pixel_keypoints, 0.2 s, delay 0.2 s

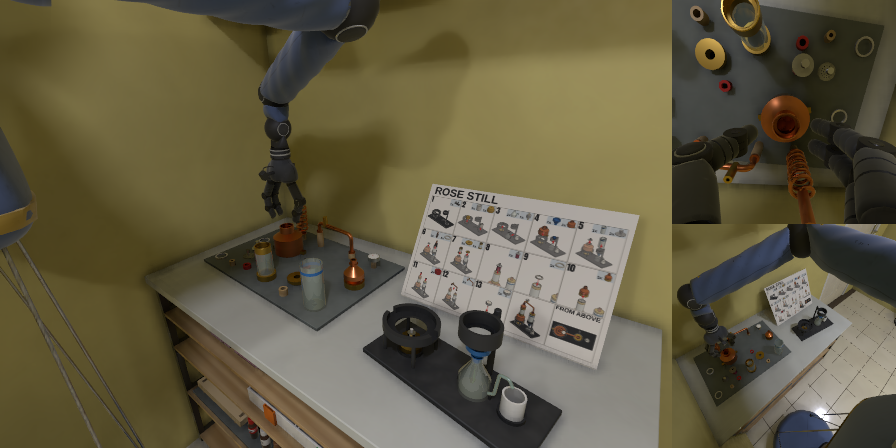R -159 -33 1113, 3 92 40, -77 -23 60, 68, tips 0 -46 176, 15 44 178, -15 44 178. Base. Camera 535, -5 -92 -38

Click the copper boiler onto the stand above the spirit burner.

R446434508460492506439483511t500500500i500500500m500500500 B500500500
